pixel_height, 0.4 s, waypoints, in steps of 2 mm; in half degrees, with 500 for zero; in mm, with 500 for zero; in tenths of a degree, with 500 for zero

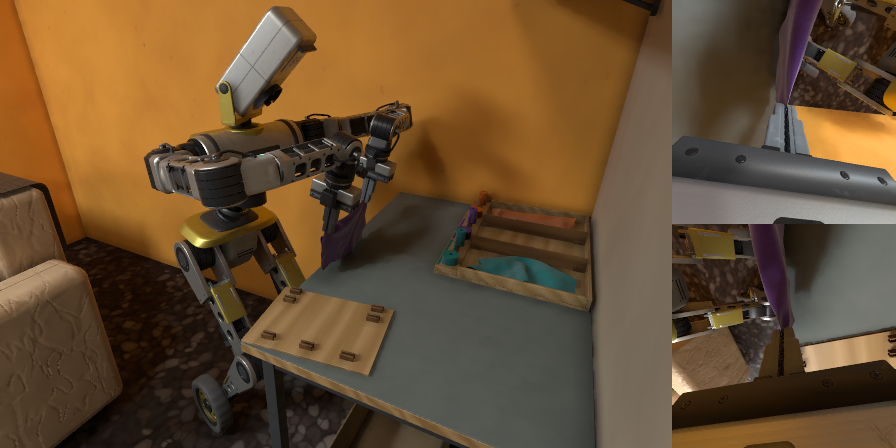R -22 447 903, -19 98 11, 86 22 -47, 3. L 82 444 1088, -19 98 10, -86 -22 47, 3. Base. Camera 1321, 0 44 90, 100 1 0

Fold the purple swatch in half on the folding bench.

R338235428502500504502 L374204429502500504502 B500500500
